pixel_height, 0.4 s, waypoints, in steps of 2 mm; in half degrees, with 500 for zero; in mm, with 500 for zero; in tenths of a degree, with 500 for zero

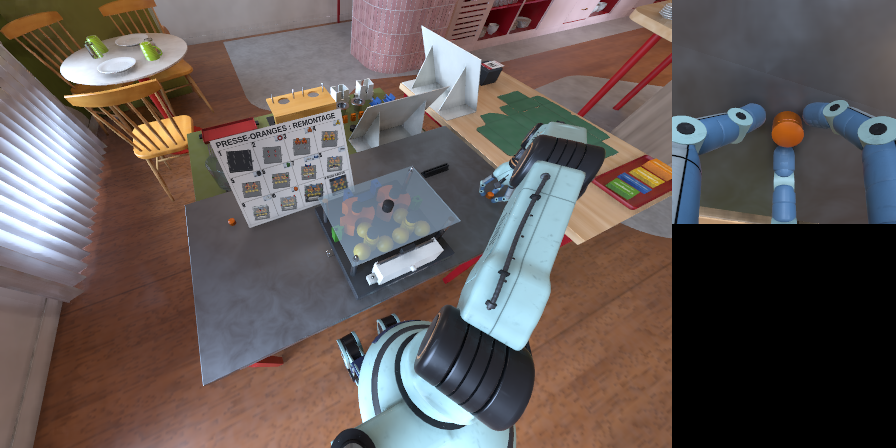R 603 674 561, 0 100 0, -15 0 99, 34, tips 0 -25 146, 22 12 147, -22 13 147. Base. Camera 1489, 0 85 53, 100 0 0

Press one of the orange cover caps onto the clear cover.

R490194408500500500466t500518493i477487489m522487489 B500500500
